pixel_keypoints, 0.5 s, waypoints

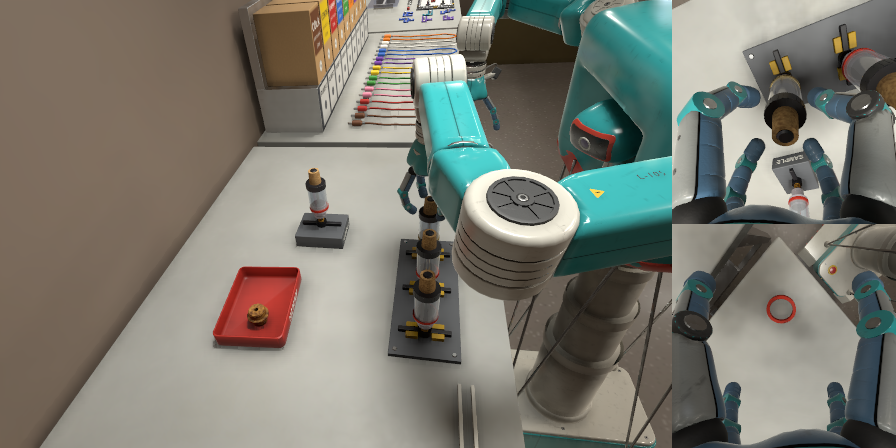R 319 -242 997, 10 77 62, -20 63 -75, 126, tips 0 -73 123, 72 0 123, 0 72 123, -72 0 123. L 167 -37 705, 11 77 63, 24 59 -77, 55, tips 0 34 123, 34 0 123, 0 -34 123, -34 0 123. Base. Camera 564, -10 -77 -63

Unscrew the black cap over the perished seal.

R633279499 L597389514603500510584460515t500500500i501500500m500499500r499500500 B500500500
